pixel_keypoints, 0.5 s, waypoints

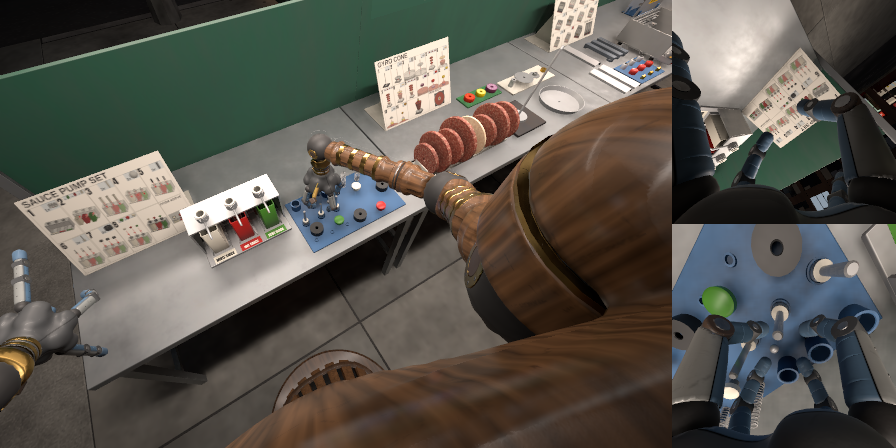R -50 -93 1140, 0 52 86, -51 -74 44, 65, tips 0 -43 179, 42 0 179, 0 42 179, -42 0 179. L -642 191 689, -38 -22 90, -86 43 -26, 57, tips 0 39 179, 146 0 158, 0 -38 179, -145 0 158. Base. Camera 1772, 0 -52 -86

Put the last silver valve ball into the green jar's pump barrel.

R485439515491477516482458511t500508500i493500500m500493500r507500500 L205659500212631499252605501t500500500i500500500m500500500r499500500 B500500500
